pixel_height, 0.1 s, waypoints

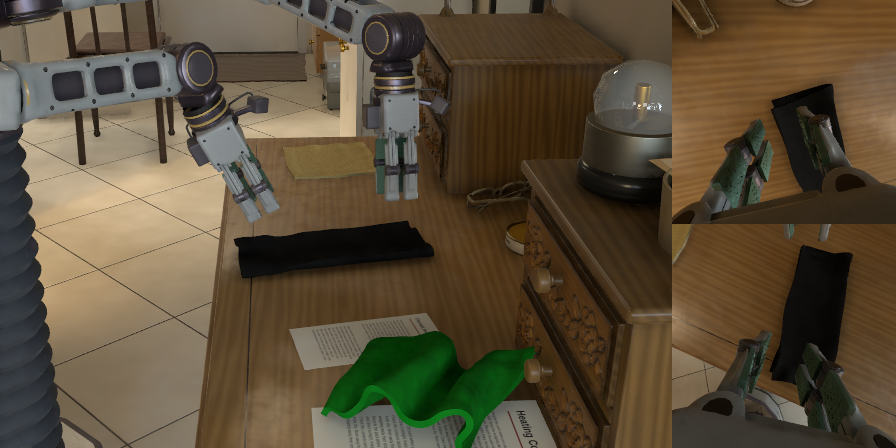R -117 538 1309, 41 90 18, 21 10 -97, 44. L 97 544 1376, 4 98 -17, 21 -18 -96, 44. Camera 627, 0 41 91, 100 0 0

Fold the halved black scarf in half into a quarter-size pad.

R248186109500500500500 L395177094503485504503
